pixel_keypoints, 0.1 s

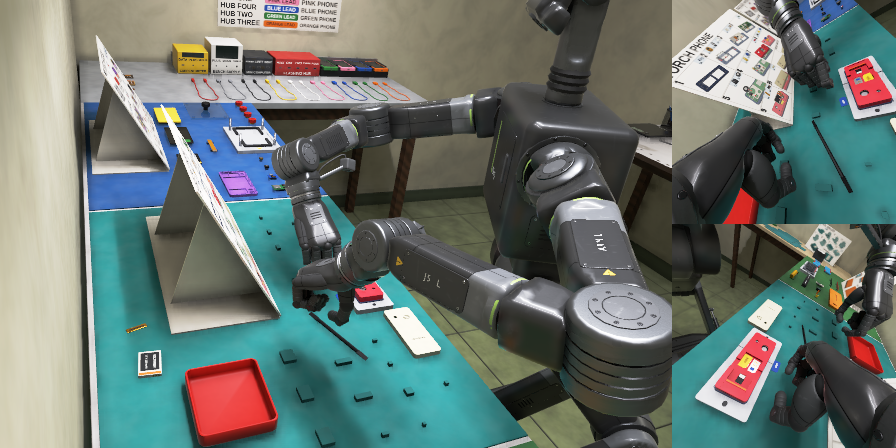R -16 87 1097, 4 84 54, 38 49 -79, 15, tips 17 26 107, 17 68 108, 6 43 74, -10 40 66, -21 39 59. L -20 150 897, -11 87 48, 73 40 -55, 6, tips 18 -32 107, 18 -63 107, 6 -43 74, -10 -40 66, -21 -39 60. Base. Camera 634, 12 -88 -47

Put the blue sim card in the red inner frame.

R494502486494570490502588486t500500500i500500500m500500500r500500500l500500500 L498558465493660465485648465t500500500i500500500m500500500r500500500l500500500 B500500500
